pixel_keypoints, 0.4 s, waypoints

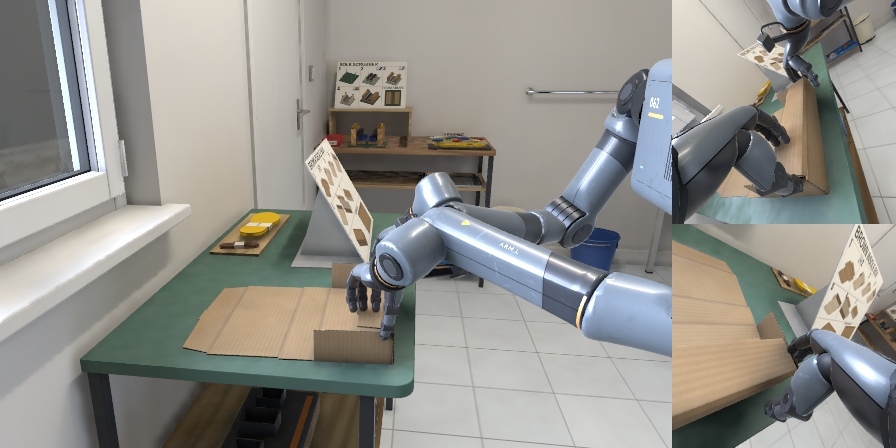R 122 107 1144, 0 95 30, -58 -25 78, 62, tips 17 8 123, 27 84 124, 6 88 125, -16 85 121. L 70 156 902, -8 87 49, 28 49 -83, 54, tips 16 -7 124, 26 -74 124, 6 -82 125, -15 -77 121. Base. Camera 489, -1 -96 -29

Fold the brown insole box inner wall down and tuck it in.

R556495498565581502544567492t500500500i500503500m500478495r500500500 L543555543545661526538646499t506471496i501494502m500518498r500500500 B500500500
